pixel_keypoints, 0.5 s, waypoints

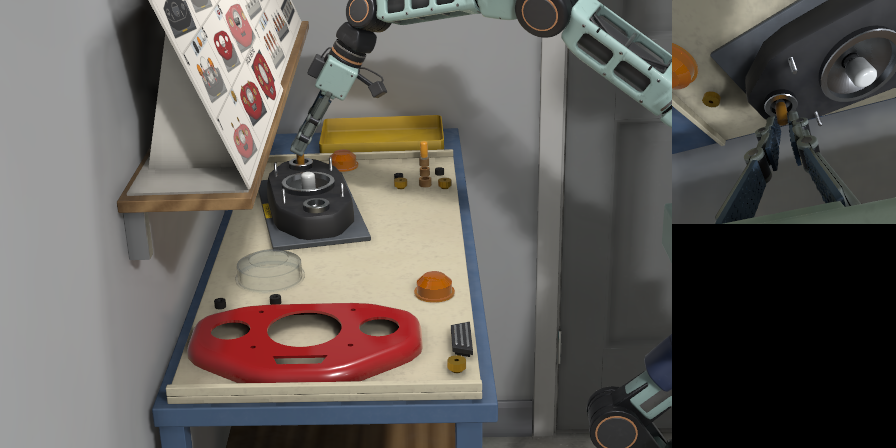R -66 -155 2119, -45 81 38, -6 40 -92, 13. Base. Camera 809, -5 -92 -40

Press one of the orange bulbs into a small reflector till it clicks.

R493303502465379500464386503 B500500500
